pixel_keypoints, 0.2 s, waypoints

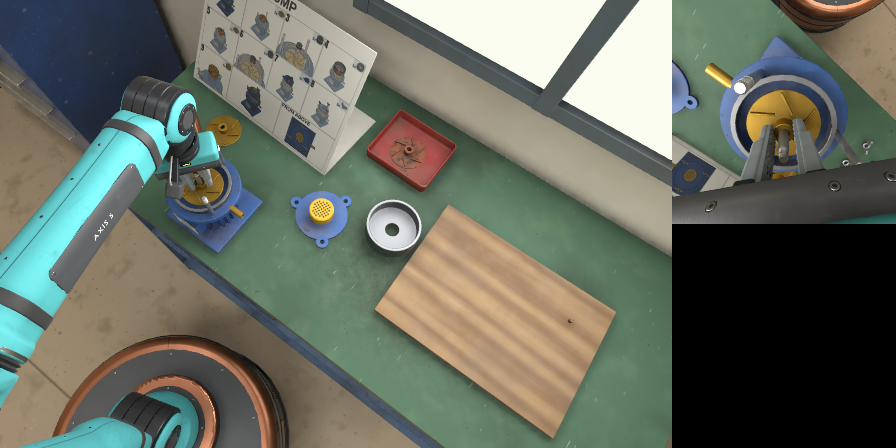R -261 -81 871, -2 37 93, -96 25 -12, 21. Camera 922, 2 -37 -93

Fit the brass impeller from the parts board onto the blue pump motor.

R345387500378429501349440499
